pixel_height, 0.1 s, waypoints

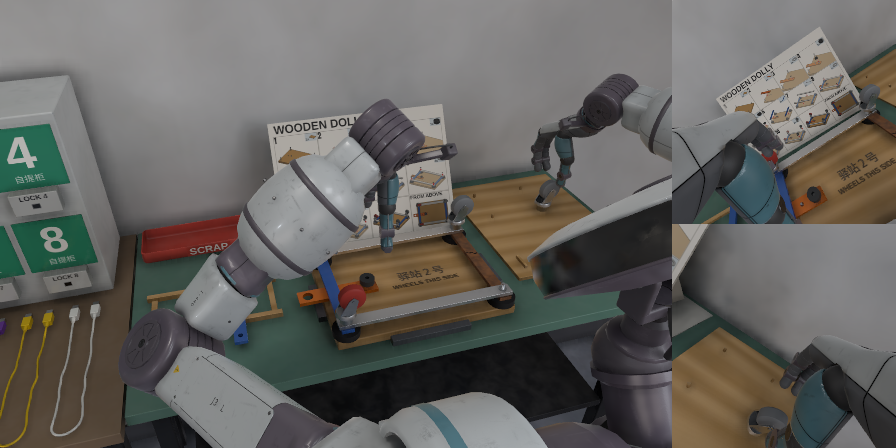R 506 658 1154, 2 100 -1, -25 2 97, 60, tips 21 18 153, 30 98 154, 6 98 155. L 55 558 816, 0 100 0, 25 0 -97, 119, tips 21 14 152, 30 -130 154, 6 -130 154. Base. Camera 771, -1 57 82, 100 3 0

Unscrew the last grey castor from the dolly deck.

R551166126501500502499t500500500i500500500m500500499 L373219212 B501500500
